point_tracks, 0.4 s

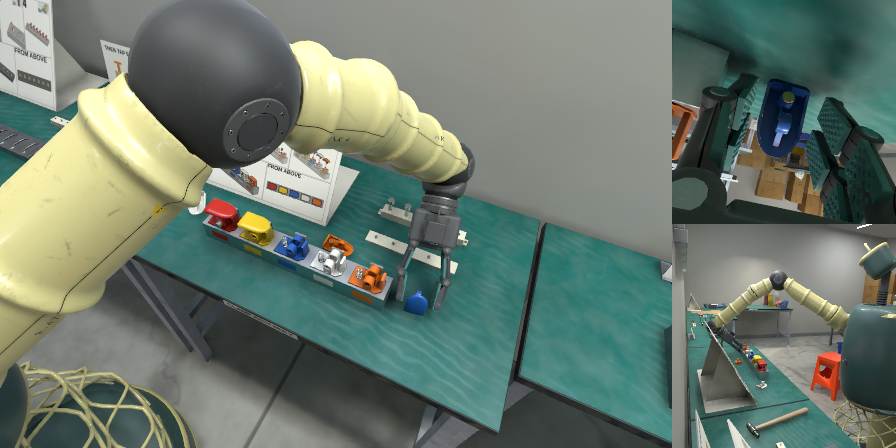R 148 122 678, -21 98 6, 96 22 -17, 51. Base. Camera 637, 1 -64 -77
0: (433.1, 226.0, 0.671)
1: (398.2, 287.0, 0.684)
2: (438.2, 296.9, 0.672)
base: (0.000, 0.000, 0.000)

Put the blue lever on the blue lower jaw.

0: (432.2, 243.8, 0.604)
1: (396.6, 294.2, 0.675)
2: (437.2, 304.3, 0.663)
